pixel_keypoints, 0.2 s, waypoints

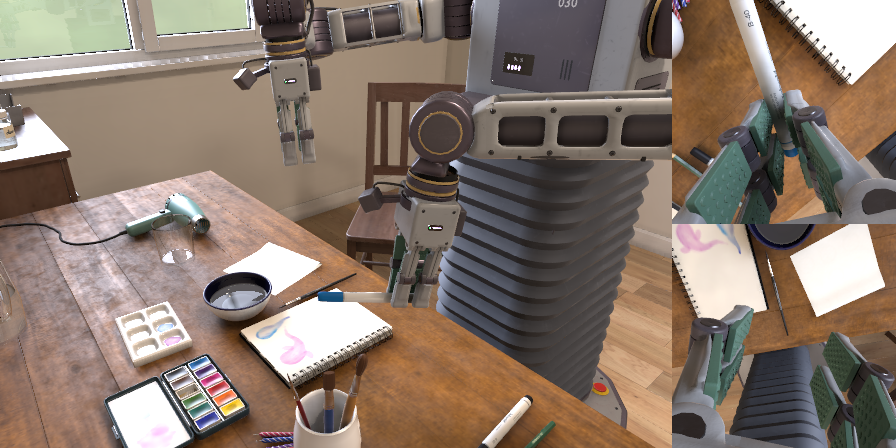R -65 -127 833, 8 89 45, -15 -43 89, 59. L 100 91 682, -11 89 43, -14 -45 88, 13. Camera 535, -2 -90 -44

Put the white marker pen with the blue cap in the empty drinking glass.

R450308407458435416463414407 L575436602541534584542543602
